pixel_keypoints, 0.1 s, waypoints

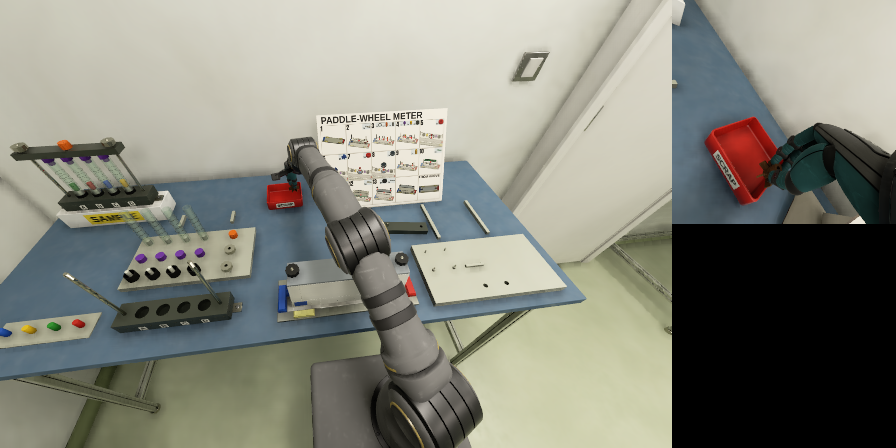R -137 -131 807, -3 63 78, -39 -72 57, 4, tips 13 30 104, 20 48 105, 5 47 105. Base. Head -7 47. Camera 597, 0 -68 -73

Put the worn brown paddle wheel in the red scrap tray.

R452391501458440505456436498t500507498i499497499m500496498 B536523500 E503500
